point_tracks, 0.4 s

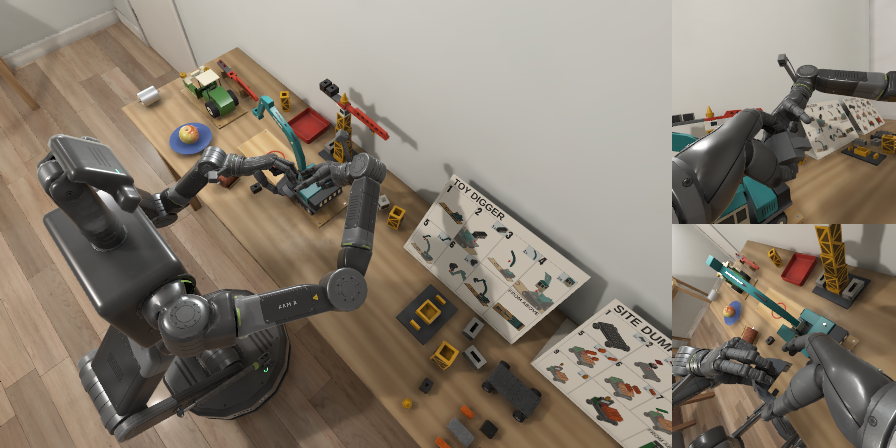R -92 -122 1099, -90 36 26, 9 -43 90, 94, tips 15 -8 124, 24 101 126, 6 102 125, -10 41 66, -21 38 59. L -138 -110 1106, 72 63 31, -70 62 37, 39, tips 15 -20 124, 24 -74 125, 7 -74 125, -10 -42 56, -22 -41 52. Base. Camera 1138, 0 -49 -87
0: (340.7, 163.4, 1.068)
1: (299.1, 187.2, 1.048)
2: (305.7, 173.8, 1.150)
3: (0.015, -0.008, 0.124)
4: (0.024, 0.101, 0.126)
5: (0.006, 0.102, 0.125)
6: (-0.010, 0.041, 0.066)
7: (-0.021, 0.038, 0.059)
10: (253.9, 156.1, 1.069)
11: (280.1, 191.3, 1.117)
12: (293.4, 177.9, 1.095)
13: (0.015, -0.020, 0.124)
14: (0.024, -0.074, 0.125)
15: (0.007, -0.074, 0.125)
16: (-0.010, -0.042, 0.056)
17: (-0.022, -0.041, 0.052)
base: (0.000, 0.000, 0.000)

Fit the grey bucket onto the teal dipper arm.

0: (338.6, 154.7, 1.038)
1: (299.7, 185.3, 1.039)
2: (307.9, 167.8, 1.135)
6: (-0.010, 0.040, 0.066)
10: (248.6, 138.8, 1.080)
11: (274.2, 175.0, 1.112)
12: (284.8, 164.6, 1.104)
13: (0.017, -0.040, 0.119)
14: (0.023, -0.063, 0.123)
15: (0.006, -0.063, 0.122)
17: (-0.021, -0.040, 0.052)
